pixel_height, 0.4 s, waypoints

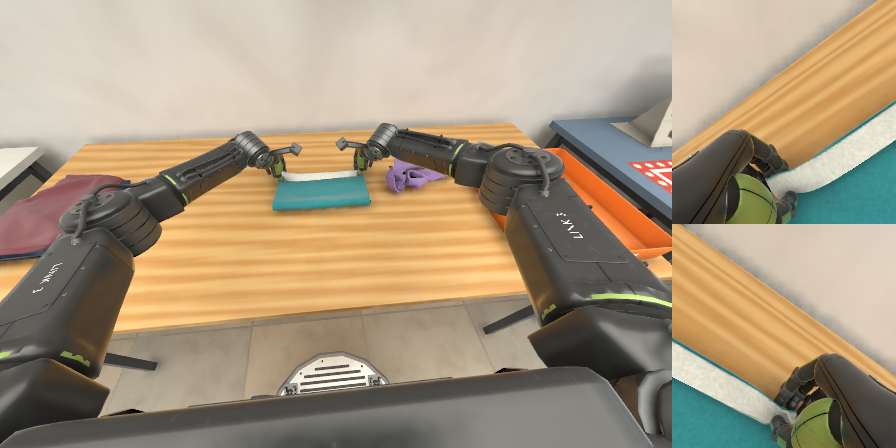R 78 497 614, -9 99 5, -8 -6 99, 11, tips 16 40 120, 21 64 123, 4 68 124, -12 66 122, -28 68 109. L -180 499 584, 7 100 6, 7 6 -100, 9, tips 16 -40 121, 21 -61 124, 4 -66 124, -13 -65 122, -28 -67 109. Base. Head -5 52. Camera 526, 0 79 61, 100 0 0

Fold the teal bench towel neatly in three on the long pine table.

R358170030500500500498t500500500i500497500m500497500r500495500l500496500 L281177027501500500512t499509503i500496502m500501500r500502500l500502500 B500500500
